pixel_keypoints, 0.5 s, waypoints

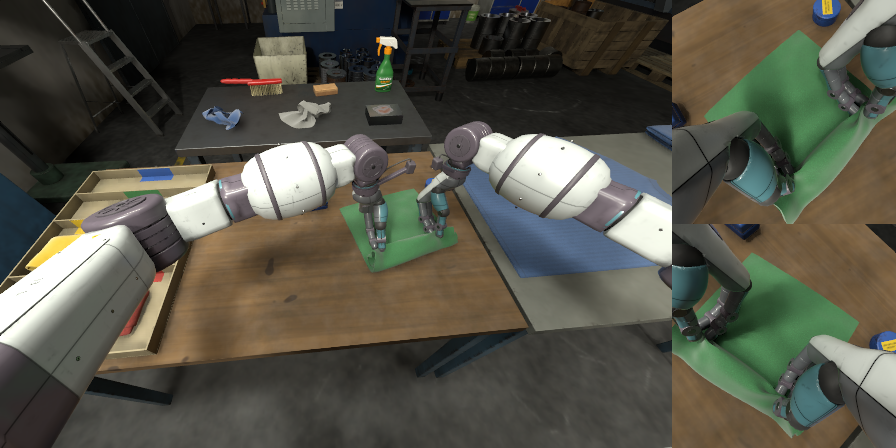R 290 20 726, 18 98 13, -35 -6 93, 2, tips 25 47 153, 31 70 154, 6 68 153. L 121 53 697, 19 97 13, 2 13 -99, 0, tips 23 -45 154, 31 -66 154, 6 -64 153. Base. Head -6 50. Camera 1406, 0 -64 -77

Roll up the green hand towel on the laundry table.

R597441479599503516596501504t497499500i499502500m500505501 L537460475542526504541520513t498500499i499495500m500492502 B500500500
